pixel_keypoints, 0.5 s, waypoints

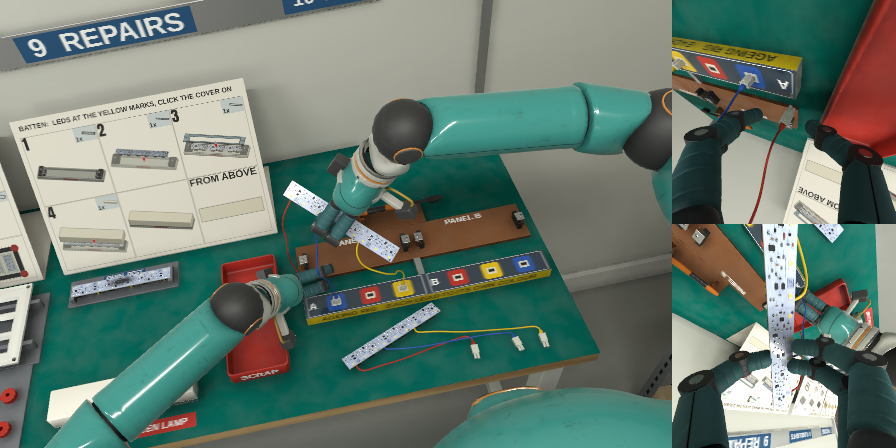R -8 -8 886, -36 42 83, -38 75 -54, 16, tips 0 -20 130, 12 15 131, -12 10 132. L -62 105 1031, 30 -4 95, -90 31 30, 60, tips 0 32 146, 12 -31 146, -12 -57 146. Base. Camera 910, -10 -64 -76

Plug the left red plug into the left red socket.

R526432500496483495491498504t500506498i500495497m500496498 L434606501441600502484580501t500500500i500500501m500500500 B500500500
